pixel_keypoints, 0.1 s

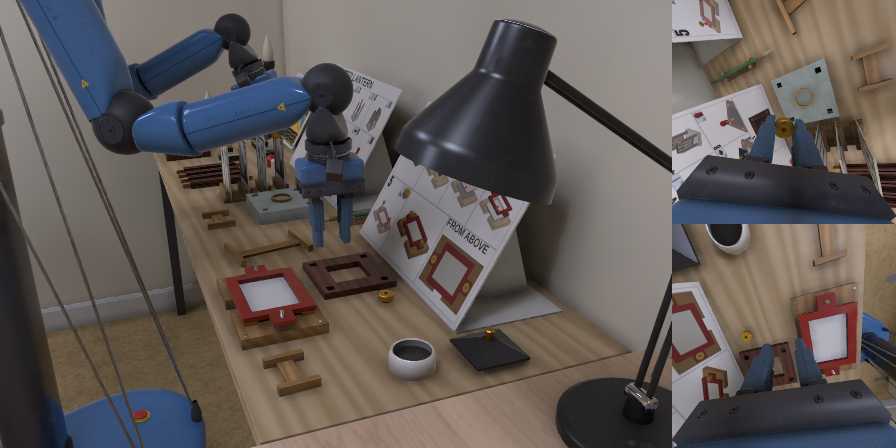R -7 17 1032, 3 93 38, -96 13 -25, 32. L -134 -204 1462, 37 87 33, -90 25 35, 26. Base. Camera 541, -3 -93 -37

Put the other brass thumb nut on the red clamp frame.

R493424508 L417298506435376502443372509 B500500500
